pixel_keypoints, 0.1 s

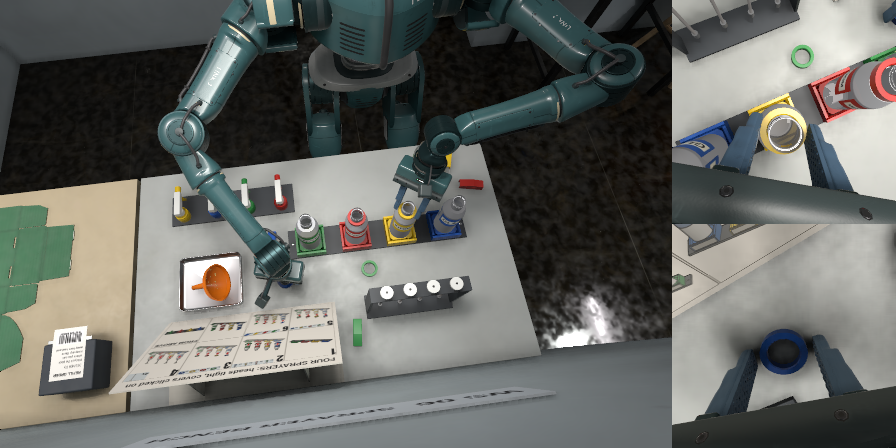R -132 143 1024, 1 34 94, -99 -12 6, 55. L 169 -36 919, -18 65 74, -88 -44 18, 42. Base. Camera 1021, -1 -34 -94

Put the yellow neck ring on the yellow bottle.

R442564500463583500434577500 L588418500560468499582483501 B500500500
